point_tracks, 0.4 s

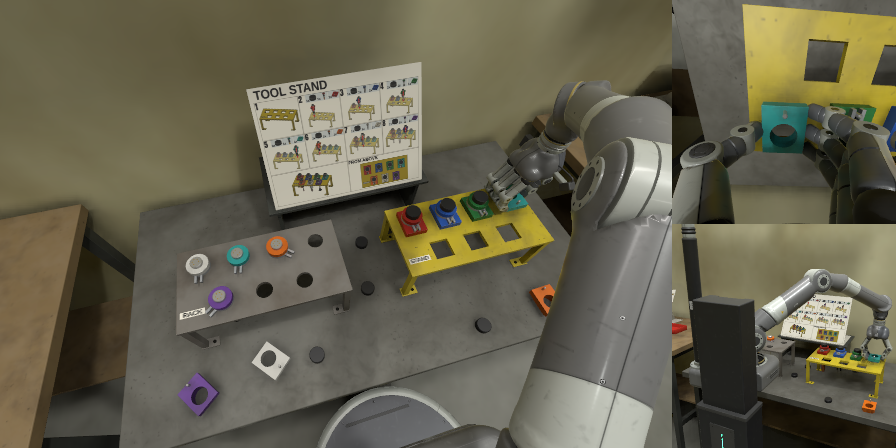R 473 -80 841, -1 54 84, -96 21 -15, 52, tips 0 -39 176, 30 37 178, 0 37 178, -30 37 178. Base. Camera 839, 0 -54 -84
0: (535.6, 161.9, 0.740)
1: (522.7, 190.6, 0.847)
2: (499.0, 196.0, 0.835)
3: (0.000, -0.039, 0.176)
4: (0.030, 0.037, 0.178)
5: (0.000, 0.037, 0.178)
6: (-0.030, 0.037, 0.178)
base: (0.000, 0.000, 0.000)

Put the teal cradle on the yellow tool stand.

0: (534.7, 162.8, 0.743)
1: (519.5, 191.9, 0.849)
2: (500.7, 196.1, 0.840)
3: (0.000, -0.024, 0.172)
4: (0.030, 0.028, 0.177)
5: (0.000, 0.029, 0.177)
6: (-0.030, 0.028, 0.177)
